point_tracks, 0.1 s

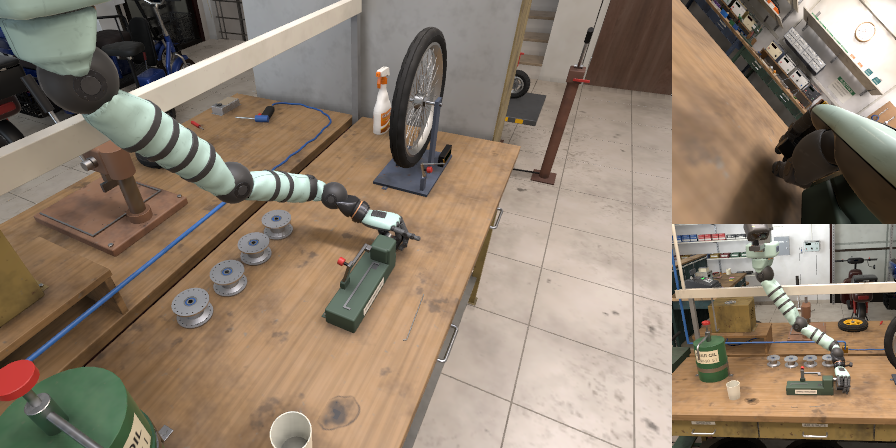R 181 61 1204, 40 85 34, 87 -25 -42, 6, tips 15 35 124, 22 61 126, 5 52 123, -11 38 58, -45 124 83. Base. Camera 825, -4 -78 -62
0: (382.7, 208.3, 1.164)
1: (393.8, 245.3, 1.210)
2: (402.4, 243.2, 1.199)
3: (0.015, 0.035, 0.124)
4: (0.022, 0.061, 0.126)
5: (0.005, 0.052, 0.123)
6: (-0.011, 0.038, 0.058)
7: (-0.045, 0.124, 0.083)
base: (0.000, 0.000, 0.000)

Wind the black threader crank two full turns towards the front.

0: (373.5, 203.9, 1.172)
1: (385.5, 240.6, 1.218)
2: (392.7, 238.8, 1.209)
3: (0.015, 0.036, 0.124)
4: (0.021, 0.054, 0.125)
